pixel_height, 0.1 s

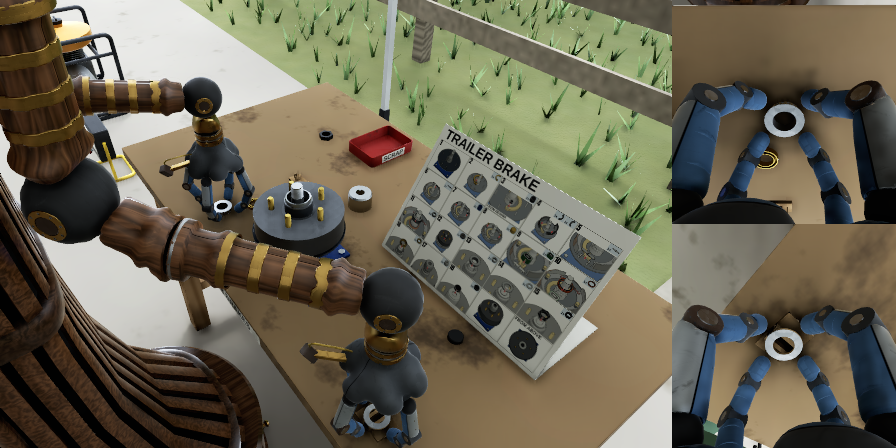R 71 774 410, 0 100 -1, 81 1 59, 58, tips 0 -39 179, 39 0 179, 0 38 179, -39 0 179. L -272 777 948, 0 100 0, -99 0 16, 60, tips 0 40 179, 39 0 179, 0 -39 179, -40 0 179. Base. Camera 797, 0 66 75, 100 0 0

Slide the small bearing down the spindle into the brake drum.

R377413022t500500500i499500500m500500500r500500500 L221203020500500500491t500495500i495500500m500505500r506500500 B500500500
